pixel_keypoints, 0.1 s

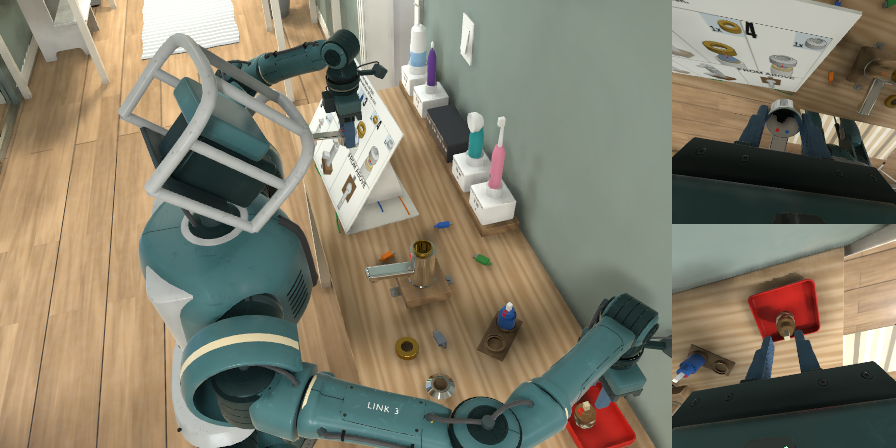R 443 284 1008, 8 70 71, 21 68 -70, 30. L 25 -196 1306, 8 69 72, 22 69 -69, 44. Base. Camera 1062, -9 -70 -71

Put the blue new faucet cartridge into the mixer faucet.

R769677506745716505760755506 L507297500513377503507356497 B500500500
